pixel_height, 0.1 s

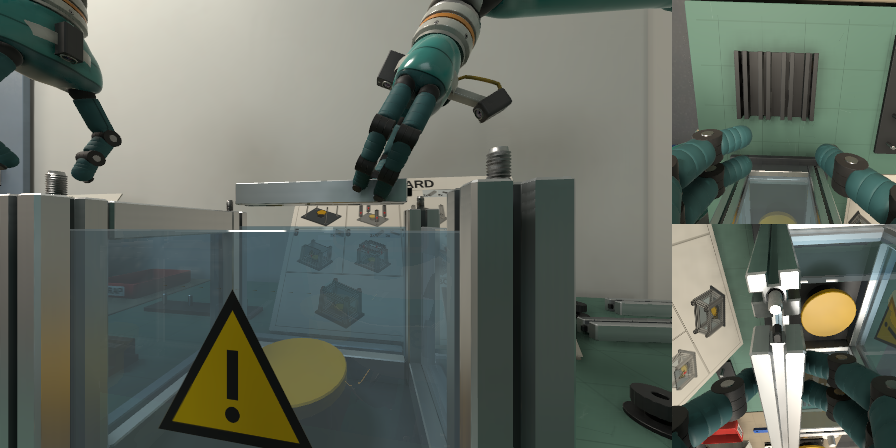R 40 -42 240, -44 90 5, -16 -2 -99, 23, tips 0 -23 145, 12 18 146, -12 17 146. L -302 -65 232, 0 100 -1, 19 1 98, 43, tips 0 31 145, 12 -30 146, -12 -30 146. Base. Head -17 0. Camera 172, 0 0 100, 100 0 0

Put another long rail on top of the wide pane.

R372186211500500500485t500530486i500477491m500472485 L043160237500500500501t500501500i500501500m500501500 B500500500 E501500
